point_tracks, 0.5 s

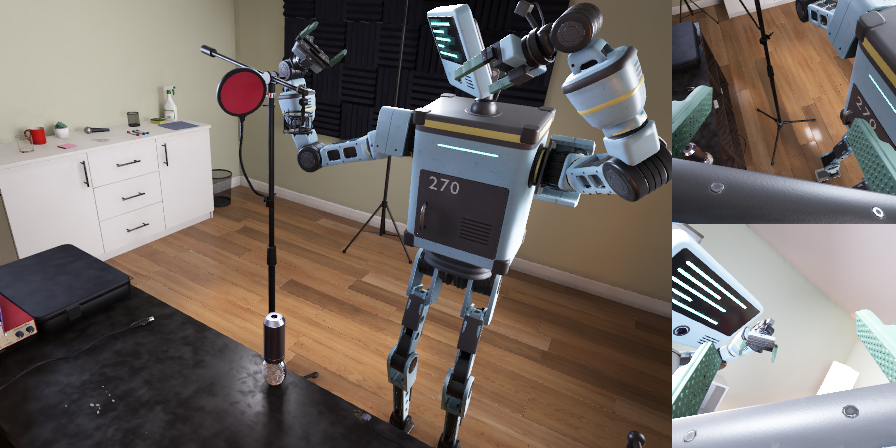R -22 -566 1363, 62 -17 -77, -72 -52 -47, 110. L 303 -306 946, -59 19 79, 81 6 59, 110. Camera 855, 6 -91 -41
0: (305.6, 56.9, 1.455)
1: (342.8, 53.8, 1.393)
2: (312.1, 23.8, 1.332)
10: (529.0, 51.8, 0.851)
11: (494.9, 87.2, 0.984)
12: (457.0, 71.8, 0.908)

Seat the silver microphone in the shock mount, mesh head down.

0: (306.9, 93.3, 1.530)
1: (334.6, 82.7, 1.433)
2: (297.7, 64.6, 1.407)
10: (529.2, 51.7, 0.851)
11: (495.0, 87.1, 0.984)
12: (457.1, 71.7, 0.907)
